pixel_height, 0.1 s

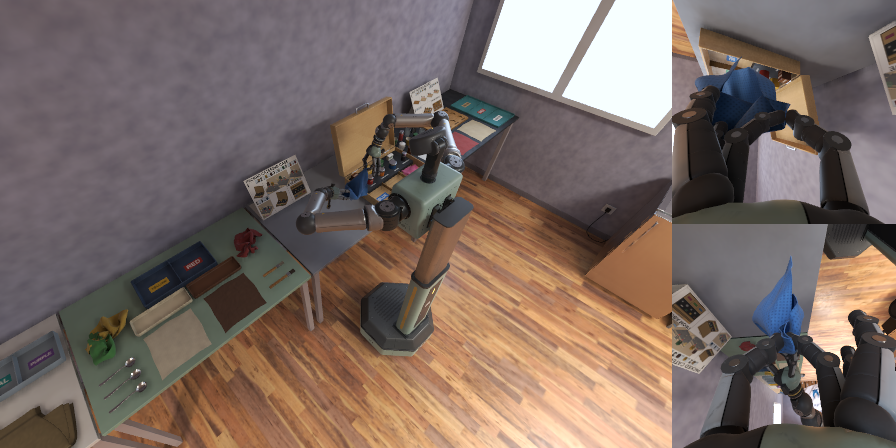R 177 1219 1487, -33 90 -30, 67 0 -74, 0, tips 0 -7 145, 23 78 145, 0 6 148, -23 78 145. L -8 1312 1385, 27 61 74, -93 -4 37, 0, tips 0 9 143, 23 -77 145, 0 -5 144, -23 -77 145. Base. Camera 1618, -1 76 65, 100 1 0

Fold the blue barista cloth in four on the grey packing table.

R366169387500500501501t500522488i500500500m500465477r500501500 L335188324487507505500t500484491i500500500m500524485r500500500
